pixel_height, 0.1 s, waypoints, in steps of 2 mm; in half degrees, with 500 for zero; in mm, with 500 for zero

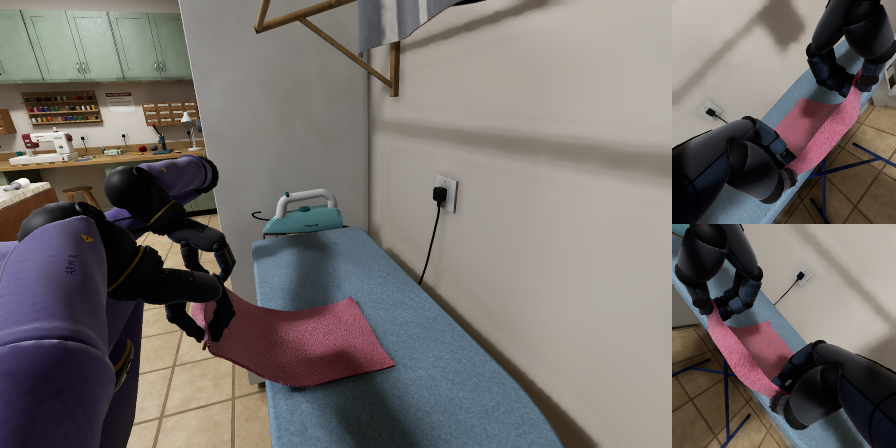R -190 288 359, 5 100 0, 87 -5 49, 1, tips 18 31 104, 26 48 107, 7 48 107. L -230 288 495, 5 100 1, -100 5 -7, 1, tips 18 -33 104, 26 -49 107, 7 -49 107. Camera 1295, -1 36 93, 100 4 0

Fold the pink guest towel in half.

R232321506501500500499t501519492i500482490m500489495 L232273505499500499499t502481492i500517491m500510495
